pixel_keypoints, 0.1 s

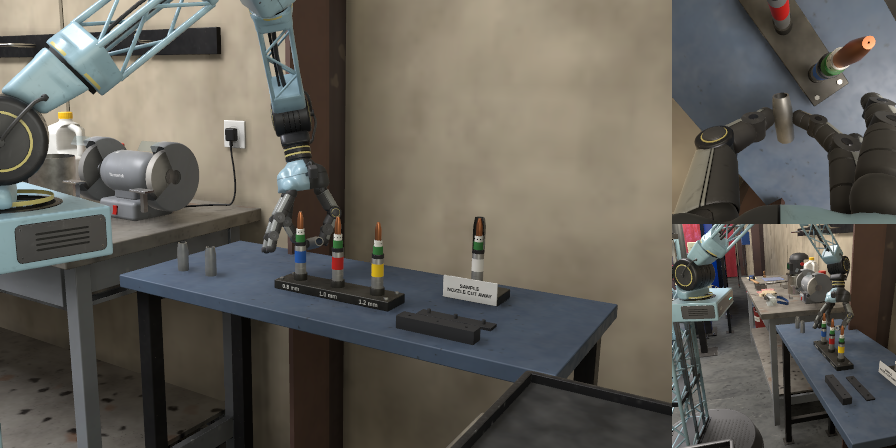R -51 31 1588, 18 98 -3, -95 16 -26, 19, tips 0 -23 175, 30 102 173, 0 20 177, -30 103 173. Camera 449, 0 -98 -20

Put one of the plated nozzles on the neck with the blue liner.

R458427511481496493470499494t500517493i500496502m500472488r500496502
